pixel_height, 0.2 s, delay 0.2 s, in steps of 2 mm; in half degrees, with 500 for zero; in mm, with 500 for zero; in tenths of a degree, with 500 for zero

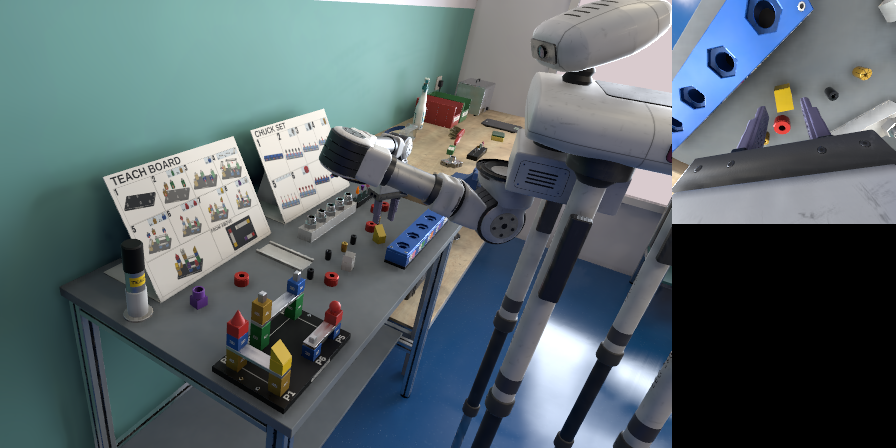R 218 613 1237, -1 100 0, -84 -1 -54, 46. Base. Camera 1579, 6 47 88, 99 -12 0

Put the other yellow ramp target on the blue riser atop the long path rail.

R380225468
